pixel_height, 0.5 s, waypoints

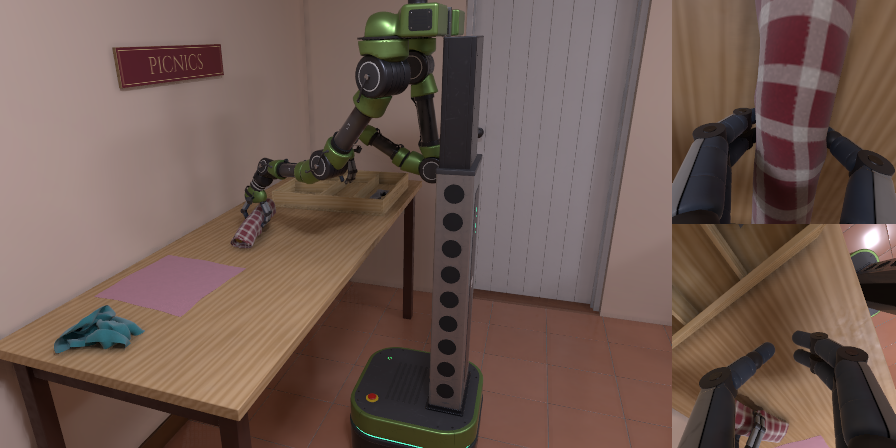R 21 543 2044, -1 100 0, 66 1 -75, 19, tips 0 -19 146, 12 17 147, -12 18 147. L -338 679 1923, 0 100 0, -96 0 27, 46, tips 0 39 144, 12 -24 147, -12 -23 147. Base. Camera 726, -1 34 94, 100 3 0

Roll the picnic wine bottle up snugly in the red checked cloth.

R344178183500500500501t500500500i500500500m500500500 L257223040500500500485t500474494i500524491m500522492 B500500500
